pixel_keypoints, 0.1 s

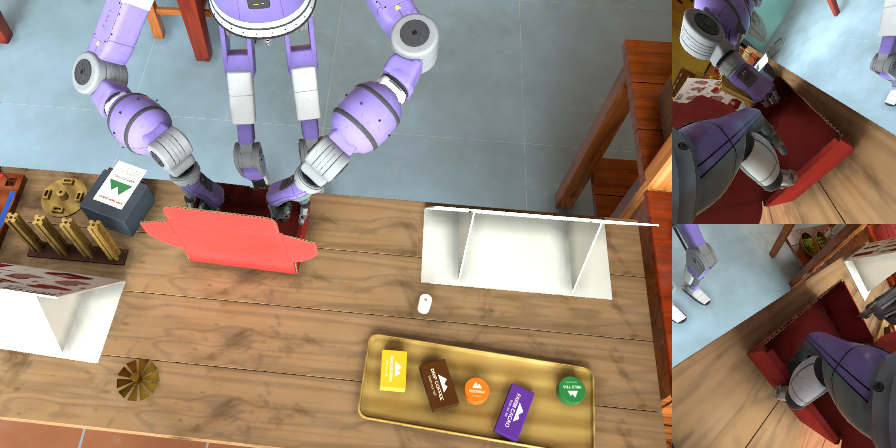R -317 -20 1527, -37 65 66, 92 17 35, 0, tips 17 37 123, 16 57 124, 7 45 64, -10 43 57. L -99 -13 1449, 8 70 71, 97 10 -21, 16, tips 15 -25 124, 15 -67 125, 6 -44 70, -10 -42 63. Base. Camera 2142, -2 -48 -88

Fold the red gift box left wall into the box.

R376433501359484501367487501t503531484i506472485m500500499r500500499 L451430492457491496445488492t500499500i500499500m500500501r501502502
